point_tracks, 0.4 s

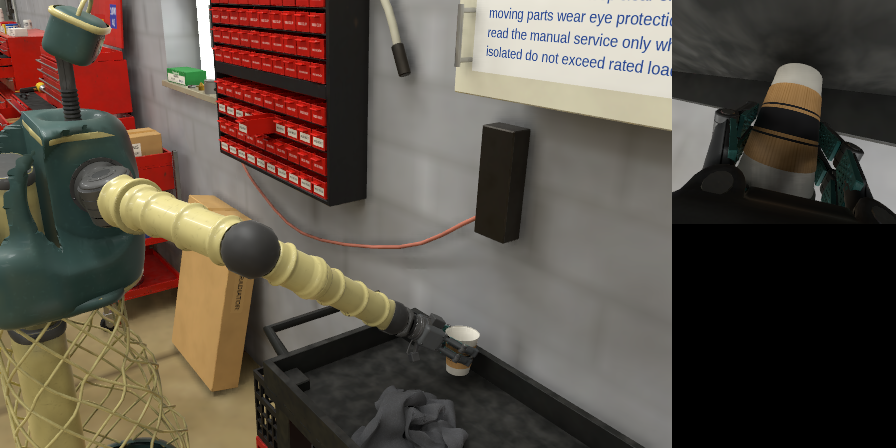R 333 325 1634, 85 40 35, -21 -35 91, 73. Camera 981, 0 -93 -36
0: (425.3, 331.1, 1.592)
1: (468.9, 356.4, 1.591)
2: (454.8, 337.5, 1.676)

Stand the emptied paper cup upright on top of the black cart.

0: (425.4, 340.9, 1.602)
1: (468.7, 365.4, 1.603)
2: (454.6, 346.4, 1.687)
